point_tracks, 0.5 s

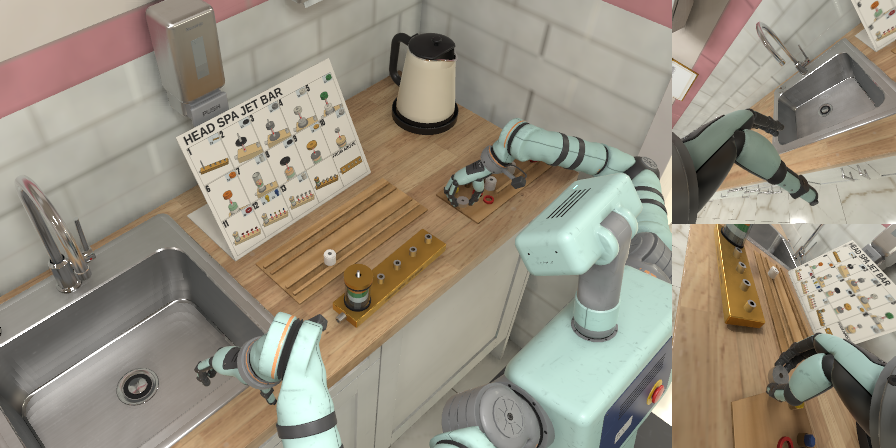R 291 -52 1498, 2 69 73, -100 -5 8, 21, tips 13 23 104, 20 57 105, 6 57 105. L -138 233 940, 0 68 73, 93 28 -26, 81, tips 13 10 103, 18 -89 104, 3 -90 105. Base. Camera 1118, -1 -68 -73
0: (469.1, 160.7, 1.410)
1: (471.4, 200.8, 1.496)
2: (453.2, 199.9, 1.499)
3: (0.013, 0.023, 0.104)
4: (0.020, 0.057, 0.105)
5: (0.006, 0.057, 0.105)
10: (228.7, 339.5, 0.853)
11: (270.3, 398.0, 0.927)
12: (208.0, 374.1, 0.953)
13: (0.013, 0.010, 0.103)
14: (0.018, -0.089, 0.104)
15: (0.003, -0.090, 0.105)
base: (0.000, 0.000, 0.000)

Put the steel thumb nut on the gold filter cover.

0: (437.6, 174.2, 1.330)
1: (438.0, 214.7, 1.418)
2: (426.5, 215.9, 1.416)
3: (0.015, 0.037, 0.100)
4: (0.019, 0.050, 0.103)
5: (0.005, 0.051, 0.103)
10: (228.1, 339.9, 0.853)
11: (269.9, 398.2, 0.927)
12: (207.6, 374.3, 0.954)
